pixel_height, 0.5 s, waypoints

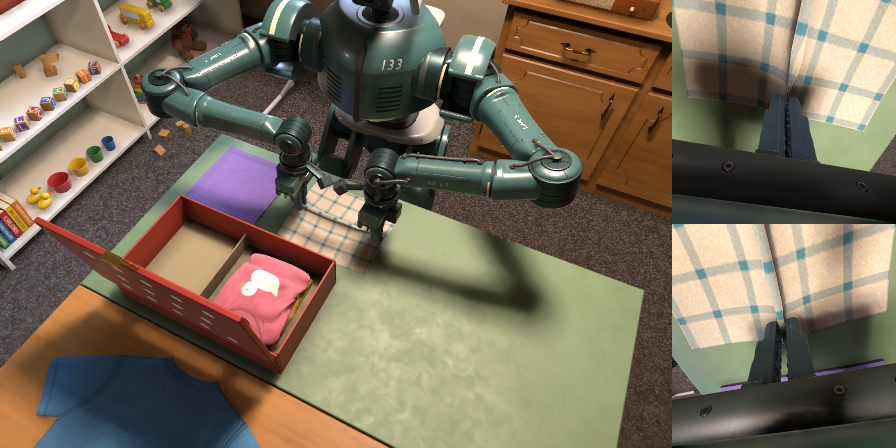R -95 919 770, 0 100 0, -47 0 -88, 7. L 80 919 679, 0 100 0, 47 0 88, 2. Base. Camera 946, -1 79 61, 100 1 0

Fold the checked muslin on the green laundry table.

R298197046500500500499 L376228046500500500499
